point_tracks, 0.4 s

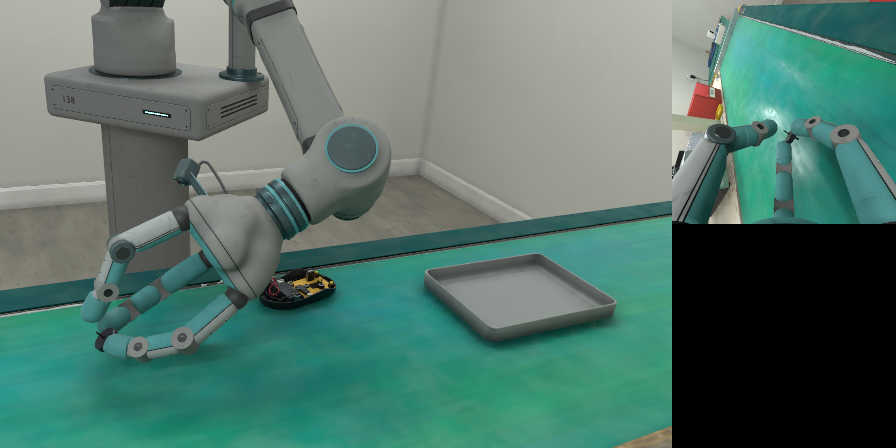R -213 94 593, -81 56 -19, 37 74 56, 22, tips 0 -21 179, 18 10 179, -18 10 179. Camera 388, 8 -92 -39
0: (218.1, 250.5, 0.617)
1: (98.8, 306.8, 0.582)
2: (124.3, 335.6, 0.605)
3: (0.000, -0.021, 0.179)
4: (0.018, 0.010, 0.179)
5: (-0.018, 0.010, 0.179)

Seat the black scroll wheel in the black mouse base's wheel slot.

0: (227.9, 241.3, 0.618)
1: (115.5, 303.1, 0.594)
2: (132.8, 322.0, 0.608)
3: (0.000, -0.021, 0.178)
4: (0.013, 0.010, 0.177)
5: (-0.014, 0.010, 0.177)
